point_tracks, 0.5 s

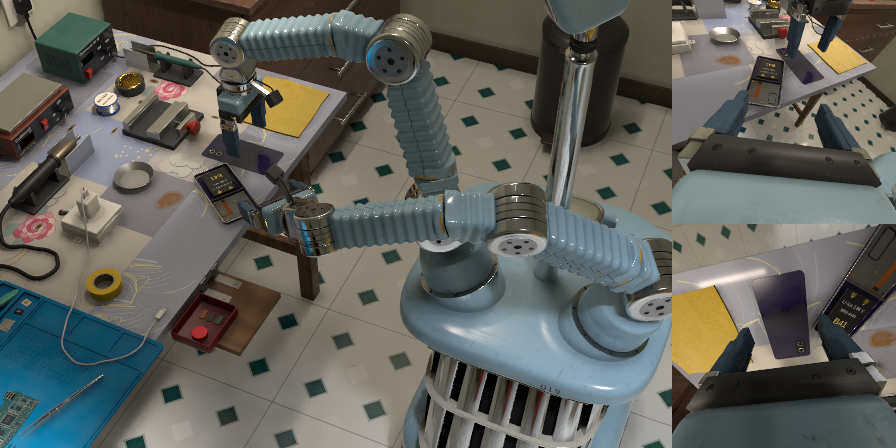R -179 -177 1932, 4 70 71, -44 65 -61, 90. L -123 -47 1770, -42 -25 87, 87 -37 31, 94. Camera 1998, -4 -70 -71
0: (238.8, 86.6, 1.847)
1: (259.0, 118.5, 1.966)
2: (231.4, 151.3, 1.899)
10: (293.0, 213.4, 1.666)
11: (295.7, 186.1, 1.788)
12: (240.1, 208.7, 1.753)

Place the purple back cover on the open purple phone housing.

0: (247.3, 104.6, 1.868)
1: (266.5, 135.5, 1.987)
2: (240.2, 167.6, 1.921)
10: (293.1, 213.4, 1.666)
11: (295.8, 186.1, 1.788)
12: (240.1, 208.7, 1.752)
